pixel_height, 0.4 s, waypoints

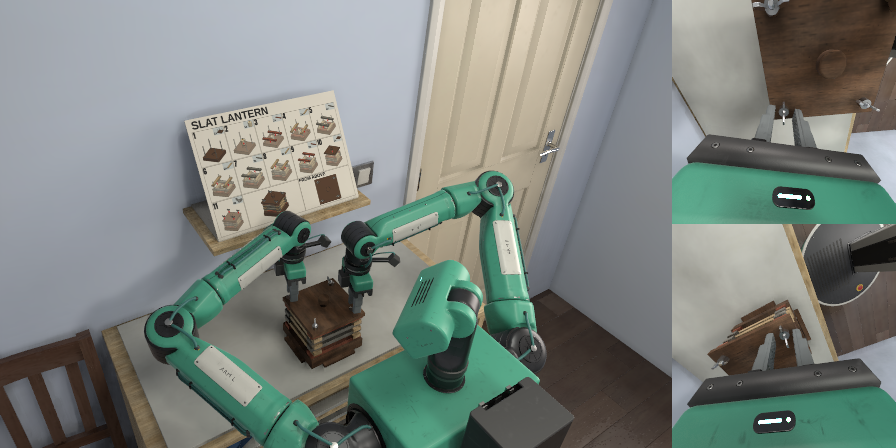R 88 976 1019, 0 100 0, 28 -1 -96, 26. L -76 977 1056, 0 100 0, 28 0 -96, 26. Base. Camera 1139, 2 58 82, 100 -4 0

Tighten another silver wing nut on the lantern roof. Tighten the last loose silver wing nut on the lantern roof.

R354303162500394501515 L292291163500395500515 B500500500
